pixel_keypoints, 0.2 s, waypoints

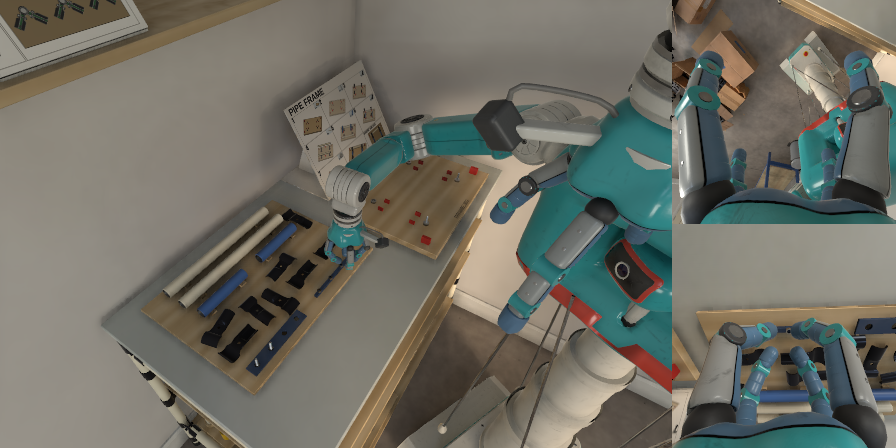R 25 79 921, 1 71 70, -99 11 -11, 22, tips 0 -18 123, 18 0 123, 0 18 123, -18 0 123. L 177 33 286, 0 72 70, -53 -59 61, 126, tips 0 73 123, 73 0 123, 0 -73 123, -73 0 123. Base. Camera 1616, 0 -72 -70

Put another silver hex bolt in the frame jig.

R487517463499571466477575465t500500500i499500500m500500500r500500500 L845345499664481499851686499 B500500500
